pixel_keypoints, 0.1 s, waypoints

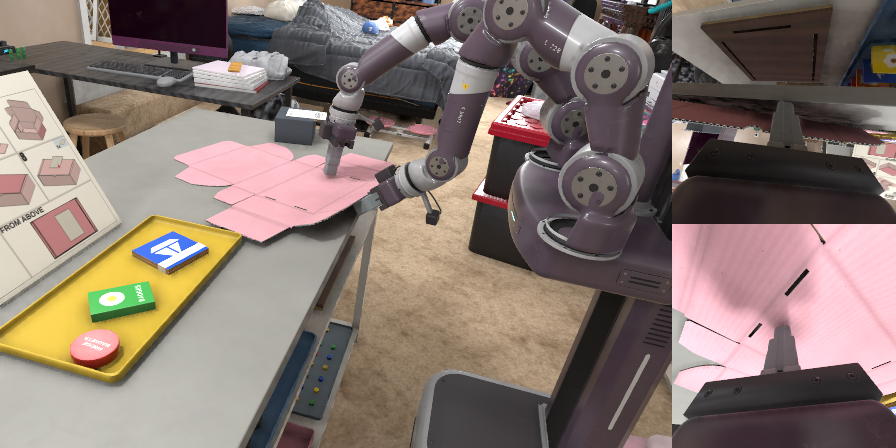R -14 -134 1206, -23 88 42, 30 48 -83, 0. L 55 -36 1050, -67 35 66, -56 34 -75, 0. Base. Camera 1283, 10 -88 -47

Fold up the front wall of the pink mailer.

R492353467480423469482428468 L568441499524477499529472499 B501500500
